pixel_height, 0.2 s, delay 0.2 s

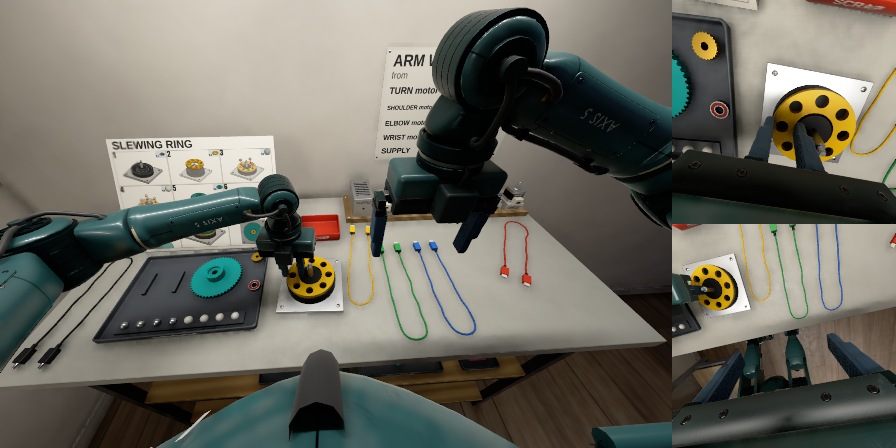R 116 232 220, 0 100 0, 100 0 6, 110. L -99 433 326, 0 100 0, 100 0 -3, 26. Base. Camera 488, 0 66 75, 100 0 0

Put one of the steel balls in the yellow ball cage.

L290267064500500500497 B500500500
